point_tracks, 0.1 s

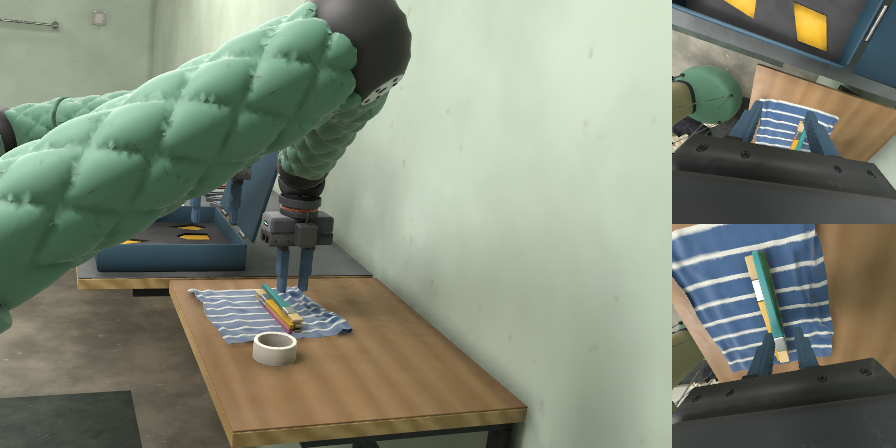R -73 100 1281, -10 96 25, 90 -2 44, 28. L -220 -15 1383, -11 96 24, 91 0 42, 58. Camera 476, 11 -96 -24
0: (297.8, 213.7, 1.251)
1: (278.4, 283.5, 1.271)
2: (304.5, 282.0, 1.291)
10: (218.4, 149.5, 1.354)
11: (234.3, 214.9, 1.399)
12: (192.2, 214.8, 1.366)

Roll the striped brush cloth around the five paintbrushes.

0: (315.4, 214.5, 1.240)
1: (295.3, 284.9, 1.259)
2: (321.4, 283.4, 1.280)
10: (237.6, 160.4, 1.348)
11: (252.1, 225.6, 1.393)
12: (211.9, 225.8, 1.361)
